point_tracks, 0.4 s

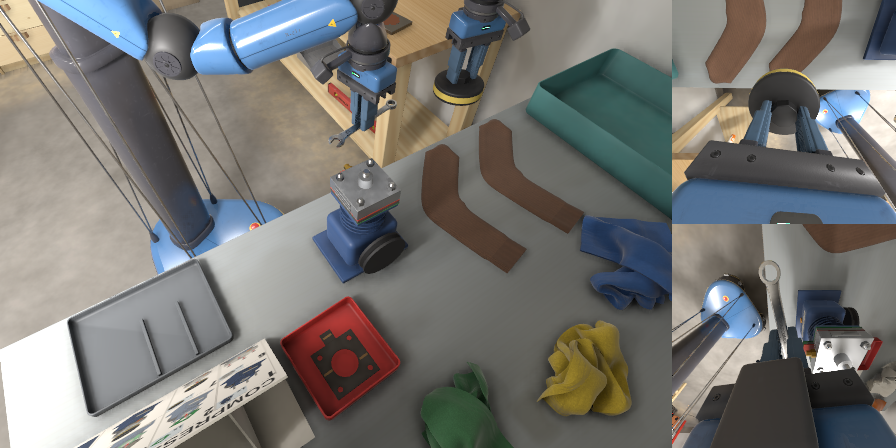R 51 -198 731, 0 57 82, 68 60 -42, 13. L 263 -315 803, 0 57 82, -93 31 -21, 36. Base. Camera 1589, 0 -57 -82
0: (366.2, 60.5, 0.633)
1: (355.9, 114.3, 0.738)
2: (368.3, 122.9, 0.724)
10: (479.3, 13.1, 0.705)
11: (449.9, 74.8, 0.797)
12: (473.0, 68.8, 0.809)
base: (0.000, 0.000, 0.000)

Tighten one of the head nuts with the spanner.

0: (366.4, 60.4, 0.633)
1: (358.5, 115.9, 0.736)
2: (365.9, 121.1, 0.727)
10: (479.4, 12.9, 0.705)
11: (457.5, 72.7, 0.801)
12: (465.8, 70.6, 0.806)
base: (0.020, 0.006, 0.000)
